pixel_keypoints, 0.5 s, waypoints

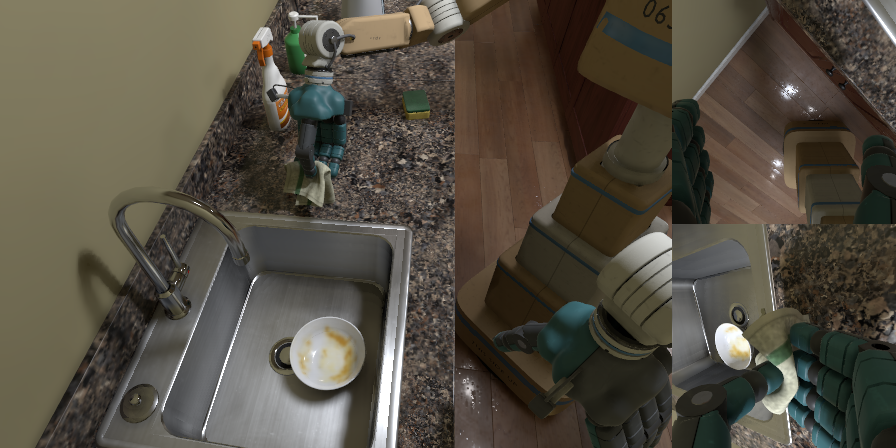R -52 -130 997, -9 92 37, 30 -33 89, 4, tips 0 -14 177, 43 16 182, 14 16 182, -14 16 182, -43 16 182. L 301 223 583, 8 64 77, -58 -60 56, 156, tips 0 97 180, 43 -93 183, 14 -93 183, -14 -93 183, -43 -93 183. Camera 1650, -8 -64 -77

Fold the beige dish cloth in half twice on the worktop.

R482331513477412515480410509t500513494i500495498m500495498r500495498l500495498 L759696500
